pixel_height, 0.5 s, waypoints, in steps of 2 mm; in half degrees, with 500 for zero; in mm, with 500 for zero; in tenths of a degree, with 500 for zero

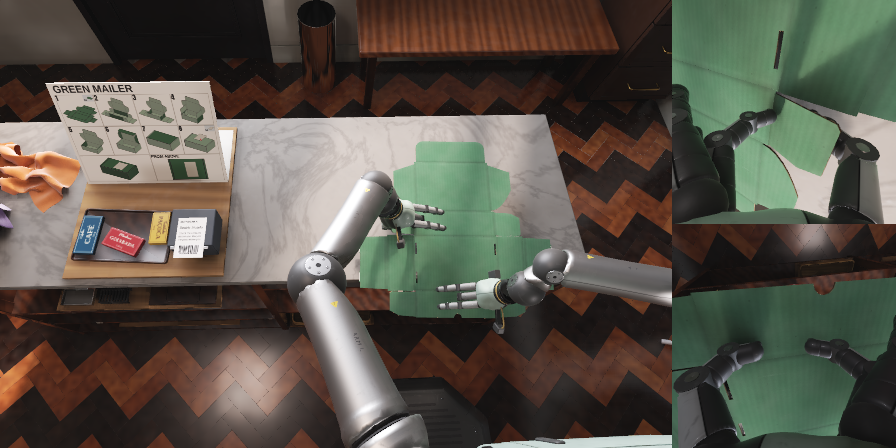R 386 1096 258, -17 98 14, -99 -16 -5, 39, tips 0 -29 129, 23 102 129, 0 28 131, -23 102 129. L 212 1046 450, 44 90 7, -90 44 0, 26, tips 0 29 144, 23 -94 136, 0 -15 143, -23 -94 136. Base. Camera 1940, 1 92 40, 100 -1 0

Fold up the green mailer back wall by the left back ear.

R472297421500500500501t500499501i500500500m500500500r500500500 L406226443500500500474t500481481i500514508m500515476r500514508 B500500500
